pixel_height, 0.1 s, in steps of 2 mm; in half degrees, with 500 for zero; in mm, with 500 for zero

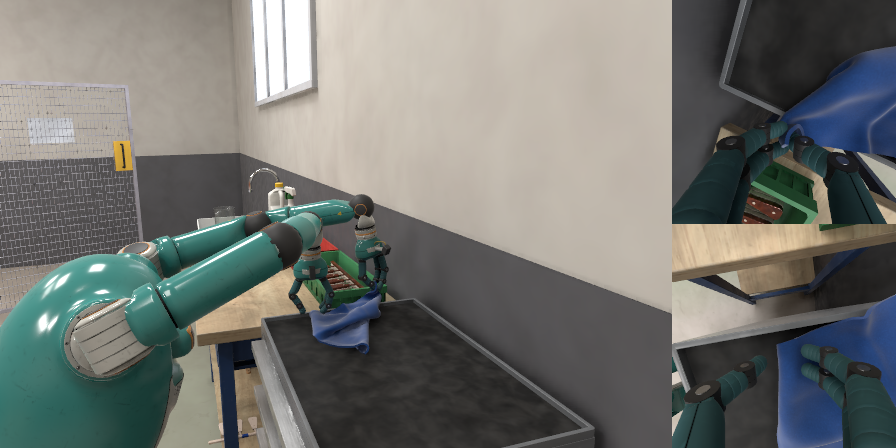R -73 473 1247, 1 99 11, 98 -3 17, 37, tips 0 -27 145, 12 27 146, -12 27 146. L 105 446 1352, 16 99 5, -78 16 -60, 0, tips 0 7 145, 12 -4 146, -12 -1 146. Camera 1469, 0 19 98, 100 2 0

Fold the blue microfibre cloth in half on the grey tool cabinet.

R312311491500500500493t500502500i500497500m500497500 L374284511t500476487i500519491m500519490
